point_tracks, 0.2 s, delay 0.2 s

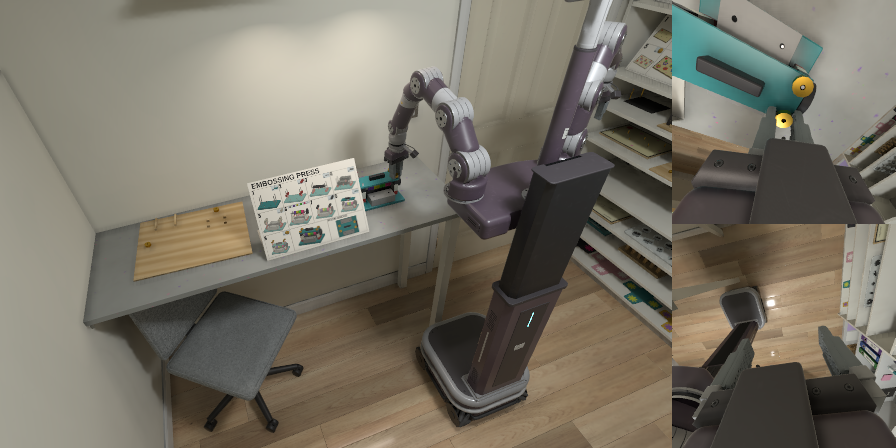R 982 -410 1587, 6 76 65, 94 -26 22, 94. L 255 -214 1740, 5 76 65, 82 -40 41, 24. Base. Camera 1094, -5 -76 -65
0: (597.9, 87.7, 1.509)
1: (575.0, 120.7, 1.574)
2: (598.4, 114.8, 1.600)
10: (395.8, 148.4, 1.662)
11: (398.4, 171.2, 1.749)
12: (390.6, 174.9, 1.731)
base: (0.000, 0.000, 0.000)

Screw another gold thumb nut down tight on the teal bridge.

0: (598.0, 87.8, 1.509)
1: (575.1, 120.8, 1.575)
2: (598.5, 114.8, 1.600)
10: (395.8, 148.3, 1.663)
11: (399.4, 172.8, 1.739)
12: (389.8, 173.1, 1.741)
